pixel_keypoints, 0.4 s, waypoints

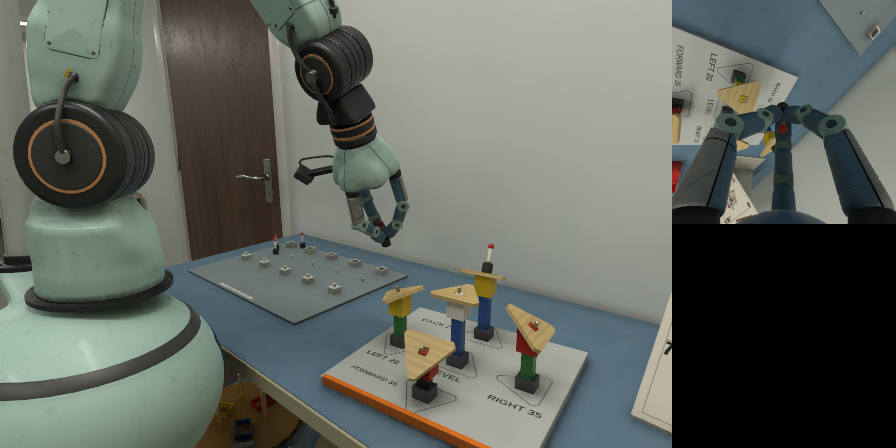R 71 8 662, 29 81 50, 60 -56 56, 2, tips 0 -11 147, 7 3 147, -7 3 147. Base. Camera 348, -4 -97 -23

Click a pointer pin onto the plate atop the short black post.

R536420199567548249573532248t500502500i491498495m508498496
